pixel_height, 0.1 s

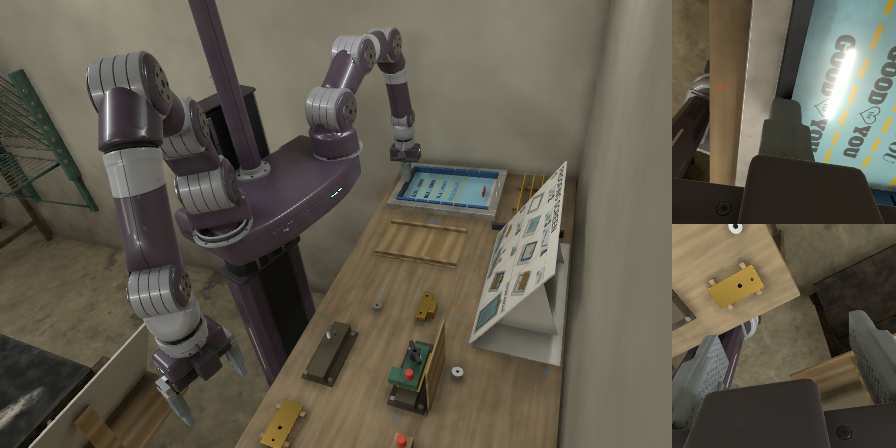R -291 606 429, 0 100 0, -66 0 -75, 94. L 118 858 1397, 0 100 0, 91 0 -41, 0. Base. Camera 904, -9 59 80, 99 15 0

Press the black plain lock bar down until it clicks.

R212389297 L406176046500500500501 B500500500
